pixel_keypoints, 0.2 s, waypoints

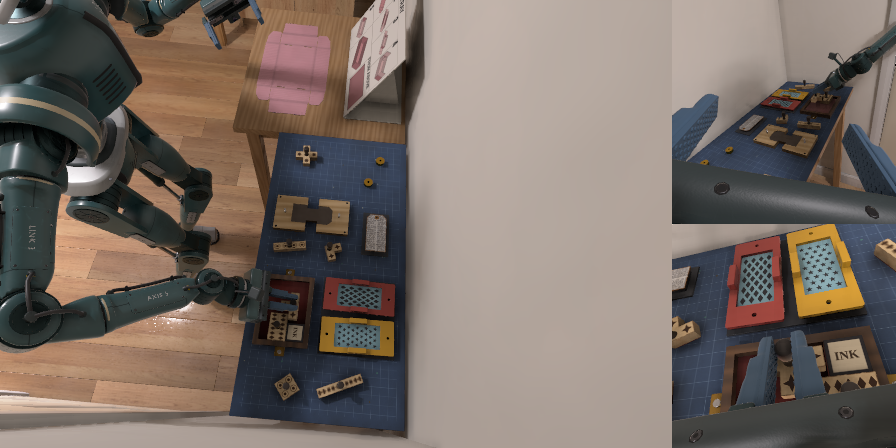R -105 186 939, 79 27 55, -2 91 -42, 14. L -238 -471 965, 41 86 -30, -88 46 11, 110. Base. Camera 1016, 5 -43 -90

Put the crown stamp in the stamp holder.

R409602505455607503454624506 L386161500 B500500500
